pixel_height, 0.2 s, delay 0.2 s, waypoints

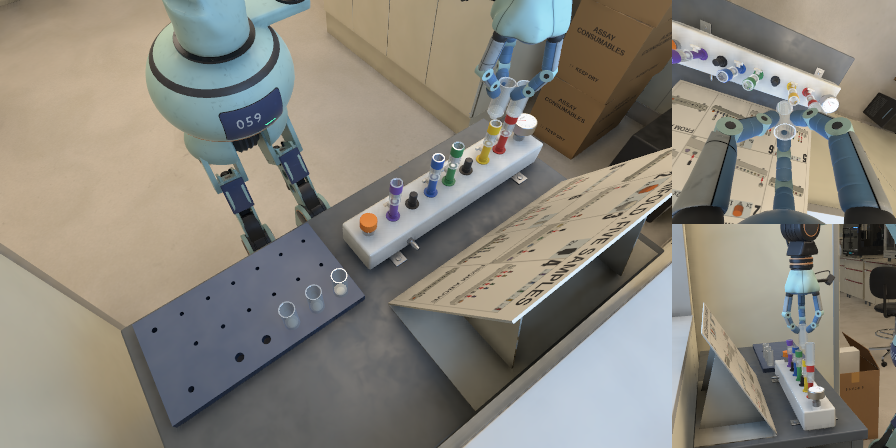R 225 382 487, -1 100 0, 91 1 41, 17, tips 0 -15 146, 14 8 146, -17 9 146. Base. Camera 592, -5 83 55, 100 5 0

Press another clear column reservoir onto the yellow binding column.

R507088194500500499485t500511495i486494493m517491491 B500500500
